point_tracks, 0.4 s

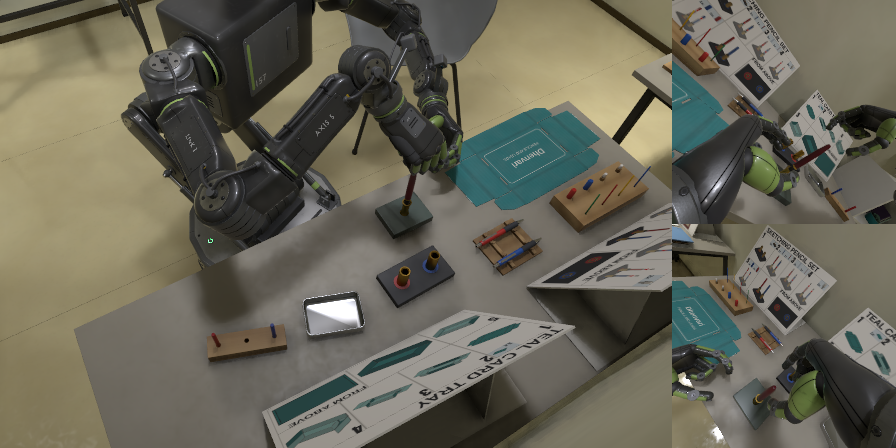R 151 -118 919, 7 40 91, 82 50 -29, 32, tips 15 14 124, 16 80 125, 7 44 75, -10 41 66, -22 39 59. L 193 -147 1047, -59 67 -45, -81 -51 30, 40, tips 15 -19 125, 24 -74 125, 6 -75 125, -10 -40 66, -22 -39 59. Base. Camera 1640, 3 -54 -84
0: (423.3, 120.0, 0.810)
1: (405.4, 151.8, 0.927)
2: (430.0, 165.2, 0.912)
3: (0.015, 0.014, 0.124)
4: (0.016, 0.080, 0.125)
5: (0.007, 0.044, 0.075)
6: (-0.010, 0.041, 0.066)
7: (-0.022, 0.039, 0.059)
10: (454.8, 119.7, 1.102)
11: (414.8, 146.1, 1.057)
12: (439.7, 159.4, 1.038)
13: (0.015, -0.019, 0.125)
14: (0.024, -0.074, 0.125)
15: (0.006, -0.075, 0.125)
16: (-0.010, -0.040, 0.066)
17: (-0.022, -0.039, 0.059)
base: (0.000, 0.000, 0.000)

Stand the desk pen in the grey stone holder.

0: (430.5, 106.1, 0.813)
1: (406.6, 147.5, 0.922)
2: (431.2, 160.9, 0.906)
3: (0.015, 0.015, 0.124)
4: (0.015, 0.080, 0.125)
5: (0.007, 0.044, 0.074)
7: (-0.021, 0.039, 0.060)
10: (454.8, 119.7, 1.102)
11: (414.8, 146.1, 1.057)
12: (439.7, 159.5, 1.039)
14: (0.024, -0.074, 0.126)
15: (0.006, -0.074, 0.125)
